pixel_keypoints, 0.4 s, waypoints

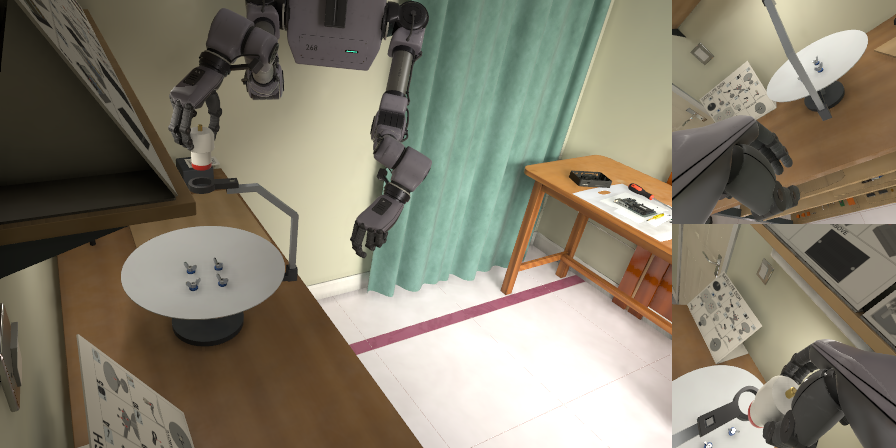R -277 -173 1024, -9 85 51, -59 37 -72, 45, tips 15 15 124, 23 76 125, 5 74 125, -12 43 56, -28 40 51. L 74 58 1214, -9 86 50, 74 -28 61, 23, tips 15 -28 124, 22 -66 125, 5 -65 125, -11 -40 66, -27 -38 60. Base. Camera 857, 9 -86 -50

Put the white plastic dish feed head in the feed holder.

R362301488374384483355395491t502521496i499489498m500489497r500500500l500500500 L536469500537530502522540498t500500500i500500500m500500500r500500500l500500500
